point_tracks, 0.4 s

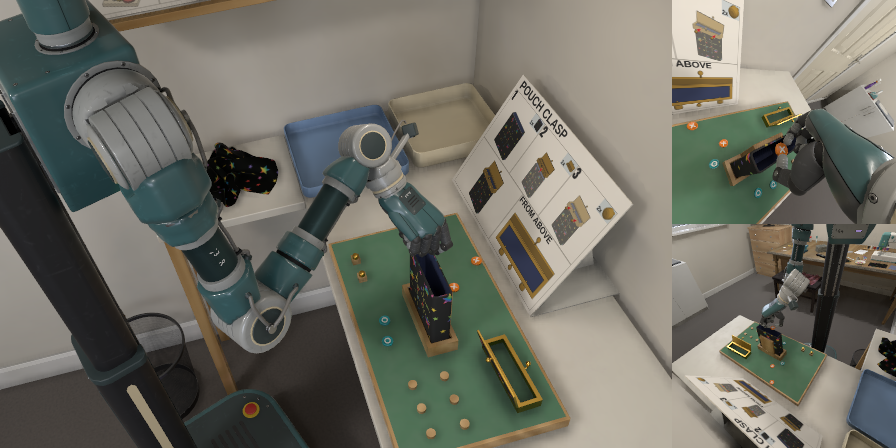R 153 43 1129, 9 69 72, 77 41 -49, 7, tips 17 31 107, 18 62 108, 6 44 67, -10 41 60, -22 41 54. Base. Camera 1066, -9 -69 -72
0: (422.5, 198.3, 1.043)
1: (415.5, 243.9, 1.136)
2: (428.4, 250.6, 1.123)
3: (0.017, 0.031, 0.107)
4: (0.018, 0.062, 0.108)
5: (0.006, 0.044, 0.067)
6: (-0.010, 0.041, 0.060)
7: (-0.022, 0.041, 0.054)
base: (0.000, 0.000, 0.000)

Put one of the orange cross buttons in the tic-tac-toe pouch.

0: (423.5, 211.8, 1.048)
1: (418.5, 257.0, 1.139)
2: (427.7, 262.2, 1.129)
3: (0.017, 0.034, 0.105)
4: (0.018, 0.059, 0.107)
6: (-0.010, 0.041, 0.059)
7: (-0.021, 0.040, 0.053)
